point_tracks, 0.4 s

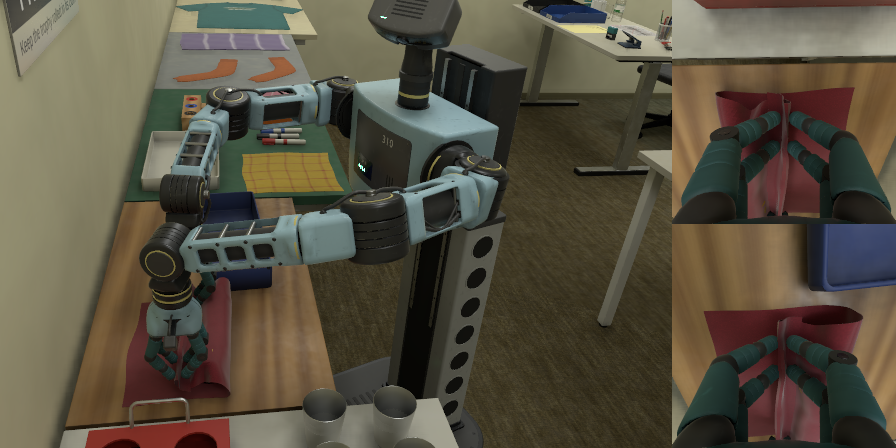R -276 138 1170, -5 86 50, 99 -3 15, 7, tips 18 -12 130, 19 10 130, -19 10 130, -19 -11 130. L -258 230 1013, -6 86 50, -99 3 -15, 8, tips 19 13 131, 19 -11 130, -19 -12 131, -19 11 131. Base. Camera 767, 6 -86 -50
0: (186.0, 242.2, 1.110)
1: (183.2, 295.8, 1.168)
2: (197.5, 295.2, 1.172)
3: (0.018, -0.012, 0.130)
4: (0.019, 0.010, 0.130)
5: (-0.019, 0.010, 0.130)
6: (-0.019, -0.011, 0.130)
10: (172.7, 304.8, 0.952)
11: (169.6, 363.3, 1.010)
12: (187.0, 362.2, 1.015)
13: (0.019, 0.013, 0.131)
14: (0.019, -0.011, 0.130)
15: (-0.019, -0.012, 0.131)
16: (-0.019, 0.011, 0.131)
base: (0.000, 0.000, 0.000)

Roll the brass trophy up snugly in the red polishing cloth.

0: (198.5, 225.4, 1.095)
1: (184.9, 279.6, 1.149)
2: (198.6, 280.8, 1.154)
3: (0.018, -0.011, 0.131)
4: (0.019, 0.011, 0.131)
5: (-0.019, 0.011, 0.131)
6: (-0.019, -0.011, 0.131)
10: (186.7, 285.3, 0.939)
11: (171.7, 344.7, 0.992)
12: (186.7, 345.7, 0.998)
13: (0.019, 0.010, 0.131)
14: (0.019, -0.010, 0.131)
15: (-0.019, -0.010, 0.131)
